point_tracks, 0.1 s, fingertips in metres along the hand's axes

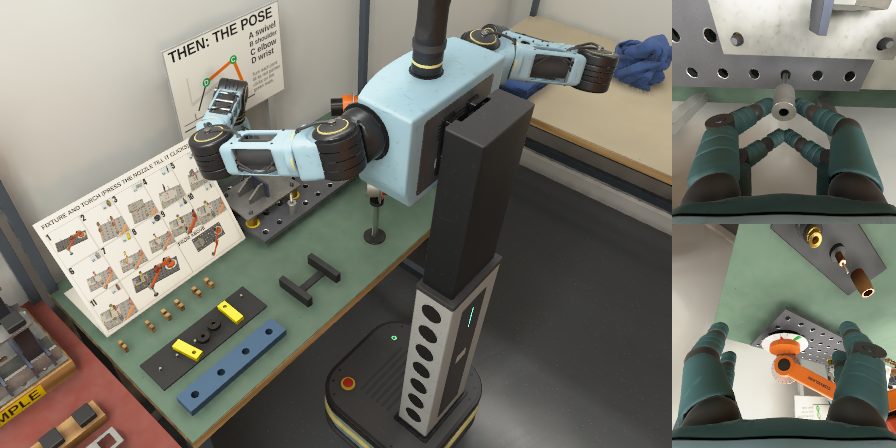R 316 -372 1714, -49 57 65, -12 70 -70, 112, tips 19 -66 131, 19 66 131, -19 66 131, -19 -66 131. L -280 -196 1632, -11 59 80, -67 55 -50, 16, tips 19 16 130, 19 -16 130, -19 -5 126, -19 5 126. Base. Camera 1987, -1 -71 -70
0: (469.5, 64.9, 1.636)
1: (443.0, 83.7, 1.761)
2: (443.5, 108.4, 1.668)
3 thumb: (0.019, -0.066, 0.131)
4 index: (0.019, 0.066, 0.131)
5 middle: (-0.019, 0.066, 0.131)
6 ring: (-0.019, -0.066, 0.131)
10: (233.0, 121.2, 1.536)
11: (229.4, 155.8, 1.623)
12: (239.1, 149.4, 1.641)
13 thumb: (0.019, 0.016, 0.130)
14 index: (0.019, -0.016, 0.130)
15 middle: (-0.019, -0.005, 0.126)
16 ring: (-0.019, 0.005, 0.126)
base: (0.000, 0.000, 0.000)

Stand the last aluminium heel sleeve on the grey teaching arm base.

10: (233.3, 123.2, 1.540)
11: (231.6, 156.3, 1.631)
12: (237.4, 152.5, 1.642)
13 thumb: (0.019, -0.006, 0.119)
14 index: (0.020, 0.020, 0.107)
15 middle: (-0.019, 0.016, 0.113)
16 ring: (-0.019, -0.015, 0.112)
